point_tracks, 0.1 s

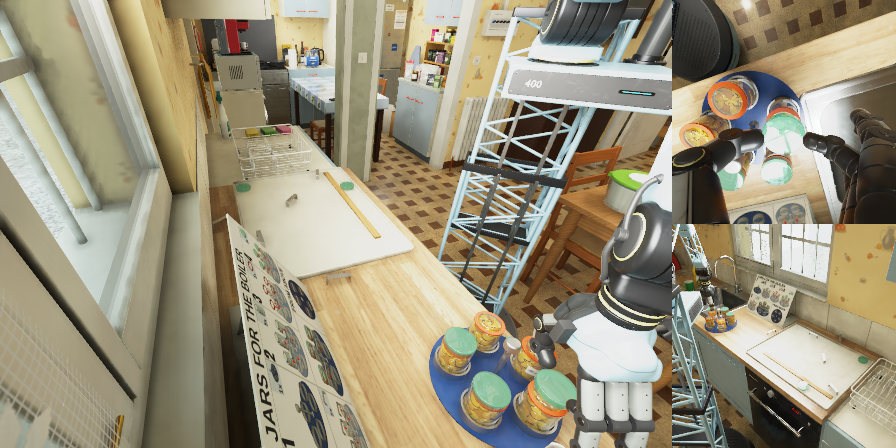R 349 252 469, -2 82 57, 0 57 -82, 47, tips 0 -37 160, 30 95 176, 0 34 162, -30 95 176. Camera 589, 2 -82 -57
0: (598.0, 338.2, 0.400)
1: (545.7, 363.9, 0.496)
2: (572.2, 407.5, 0.441)
3: (0.000, -0.037, 0.160)
4: (0.030, 0.095, 0.176)
5: (0.000, 0.034, 0.162)
6: (-0.030, 0.095, 0.176)

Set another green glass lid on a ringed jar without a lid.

0: (591.7, 344.3, 0.409)
1: (544.1, 372.8, 0.498)
2: (563.8, 406.3, 0.456)
3: (0.000, -0.032, 0.159)
5: (0.000, 0.028, 0.161)
